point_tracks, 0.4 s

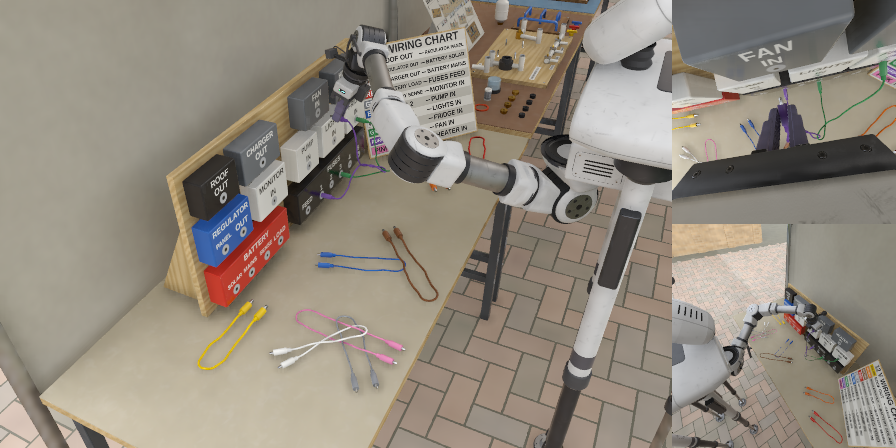R 7 -280 1558, -31 63 71, 46 -56 69, 12. Base. Camera 1051, -4 -79 -61
0: (353.3, 76.3, 1.472)
1: (335.0, 116.6, 1.547)
2: (340.7, 111.1, 1.569)
base: (0.000, 0.000, 0.000)

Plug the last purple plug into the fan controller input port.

0: (349.4, 74.7, 1.474)
1: (332.5, 113.9, 1.553)
2: (336.1, 110.5, 1.567)
